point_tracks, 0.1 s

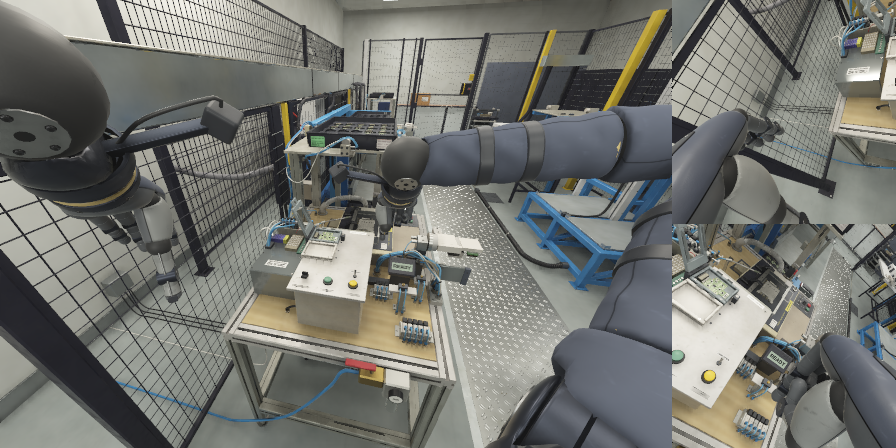R 105 26 536, 0 85 52, 19 -51 84, 0, tips 21 44 80, 17 48 124, 6 44 74, -10 40 66, -22 38 60. L -210 48 307, 0 86 51, 54 43 -72, 96, tips 15 12 123, 21 -106 124, 4 -106 125, -13 -107 122, -28 -104 102. Camera 1376, 0 -86 -51
0: (389.0, 183.7, 0.473)
1: (382.6, 237.3, 0.527)
2: (382.8, 232.3, 0.544)
3: (0.021, 0.044, 0.080)
4: (0.017, 0.048, 0.124)
5: (0.006, 0.044, 0.074)
6: (-0.010, 0.040, 0.066)
7: (-0.022, 0.038, 0.060)
10: (126.9, 168.1, 0.246)
11: (171.0, 289.5, 0.265)
12: (166.6, 239.0, 0.349)
13: (0.015, 0.012, 0.123)
14: (0.021, -0.106, 0.124)
15: (0.004, -0.106, 0.125)
16: (-0.013, -0.107, 0.122)
17: (-0.028, -0.104, 0.102)

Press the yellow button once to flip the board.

0: (390.0, 183.1, 0.471)
1: (383.7, 237.0, 0.525)
2: (383.9, 232.0, 0.542)
3: (0.021, 0.045, 0.081)
4: (0.018, 0.048, 0.125)
6: (-0.010, 0.040, 0.067)
10: (127.1, 168.2, 0.246)
11: (171.1, 289.4, 0.265)
12: (166.7, 238.9, 0.349)
